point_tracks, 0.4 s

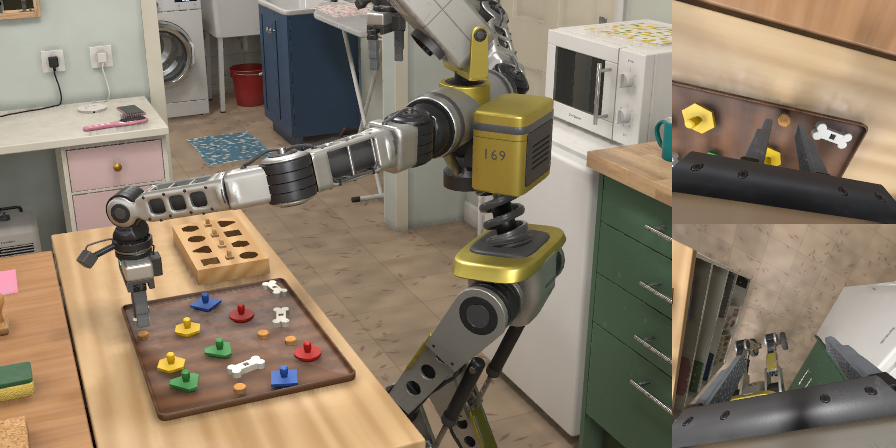R 124 -400 2279, 3 93 36, 54 -32 78, 110. L -351 165 1679, 3 93 36, -34 -33 88, 33. Base. Camera 800, -3 -93 -36
0: (385.3, 9.7, 2.236)
1: (372.4, 64.5, 2.228)
2: (398.7, 54.8, 2.330)
10: (132.9, 253.2, 1.636)
11: (137.8, 308.6, 1.702)
12: (142.4, 320.8, 1.655)
base: (0.000, 0.000, 0.000)

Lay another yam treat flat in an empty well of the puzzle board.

0: (385.3, 9.8, 2.236)
1: (372.4, 64.5, 2.228)
2: (398.6, 54.8, 2.330)
10: (133.1, 260.9, 1.641)
11: (138.1, 315.8, 1.708)
12: (142.7, 328.2, 1.661)
